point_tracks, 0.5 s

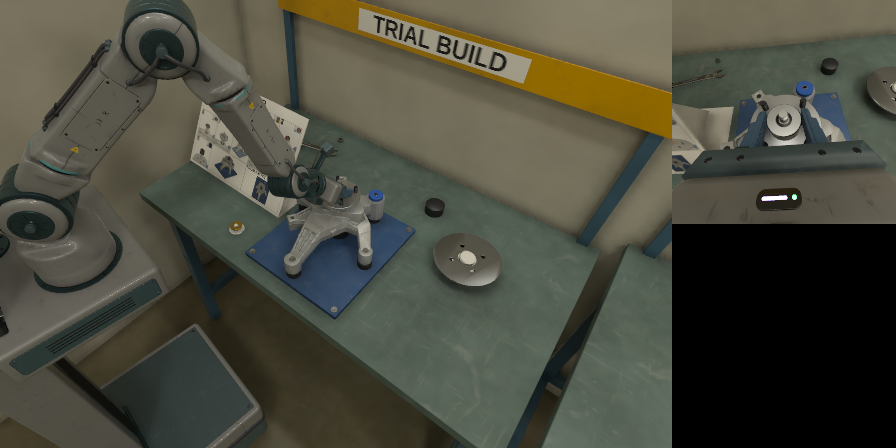R 9 -93 1046, 48 -1 88, 78 46 -42, 48. Base. Camera 882, 1 -68 -73
0: (313.8, 183.2, 0.941)
1: (328.4, 181.0, 1.060)
2: (349.3, 192.3, 1.032)
base: (0.000, 0.000, 0.000)

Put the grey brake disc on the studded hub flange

0: (313.3, 183.1, 0.940)
1: (324.5, 179.0, 1.064)
2: (352.2, 194.2, 1.027)
